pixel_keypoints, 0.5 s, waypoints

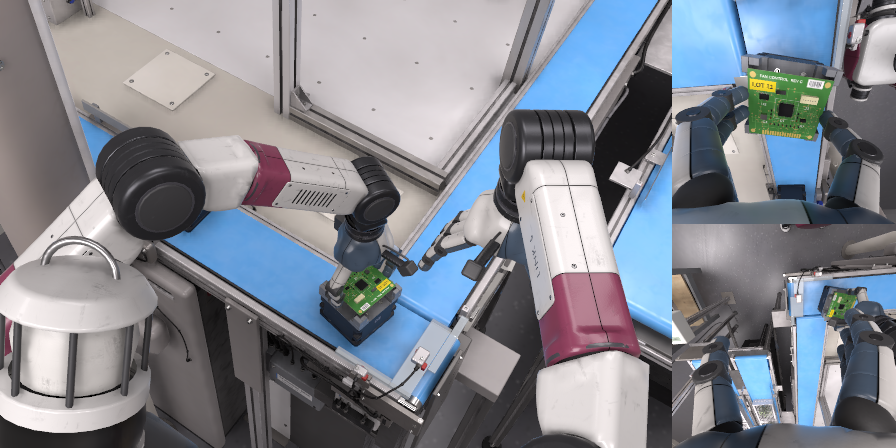R 185 65 859, -6 59 80, -83 -47 29, 126, tips 0 -75 145, 23 74 147, 0 74 147, -23 74 147. L 37 91 1167, -3 59 81, -68 58 -45, 81, tips 0 51 145, 23 -46 147, 0 -47 147, -23 -90 139. Camera 1088, 6 -60 -80

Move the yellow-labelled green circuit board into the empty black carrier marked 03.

R676490500 L526521501504607504538560498t500496500i500503500m500504500r500497498
